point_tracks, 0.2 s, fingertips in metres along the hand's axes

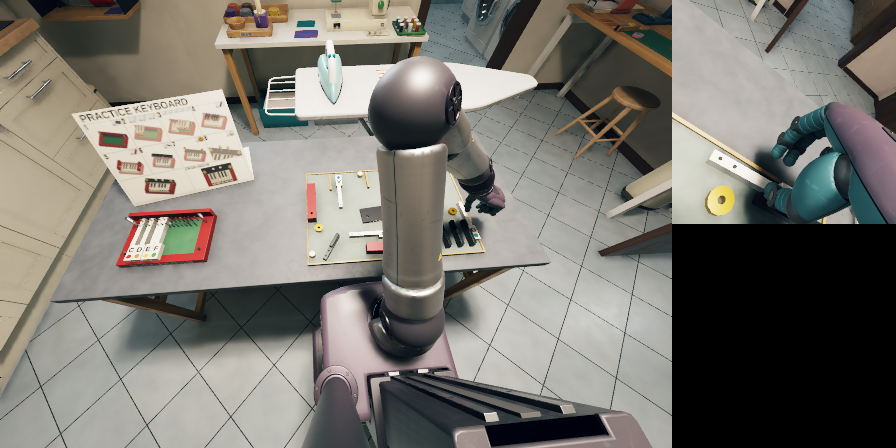R 439 -49 712, 4 50 87, 100 -9 1, 23, tips 15 28 124, 24 66 125, 7 66 125, -10 40 66, -22 39 59. Base. Head -4 60. Camera 666, 0 -50 -87
0: (495.1, 182.7, 0.608)
1: (466.5, 208.1, 0.712)
2: (480.0, 206.8, 0.712)
3 thumb: (0.015, 0.028, 0.124)
4 index: (0.024, 0.066, 0.125)
5 middle: (0.007, 0.066, 0.125)
6 ring: (-0.010, 0.040, 0.066)
7 little: (-0.022, 0.039, 0.059)
base: (0.000, 0.000, 0.000)
head: (-0.077, 1.048)

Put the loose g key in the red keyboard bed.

0: (488.7, 189.2, 0.632)
1: (461.5, 212.8, 0.736)
2: (475.3, 211.3, 0.736)
3 thumb: (0.015, 0.026, 0.125)
4 index: (0.024, 0.068, 0.125)
5 middle: (0.007, 0.068, 0.125)
7 little: (-0.021, 0.039, 0.059)
